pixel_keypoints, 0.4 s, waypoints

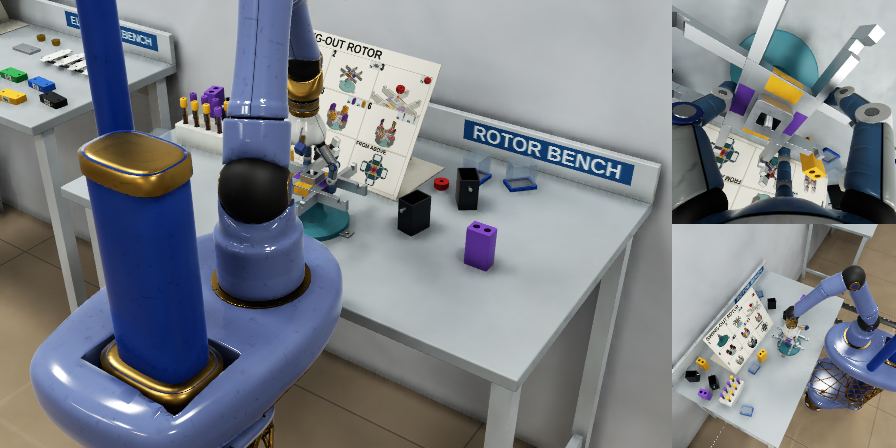R -62 -91 1736, 0 84 54, -84 -29 46, 95, tips 0 -62 146, 45 27 146, -45 26 147. Base. Camera 943, -1 -85 -53

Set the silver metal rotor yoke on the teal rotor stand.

R467359503493451502445427504t500497500i501500500m499500500 B500500500
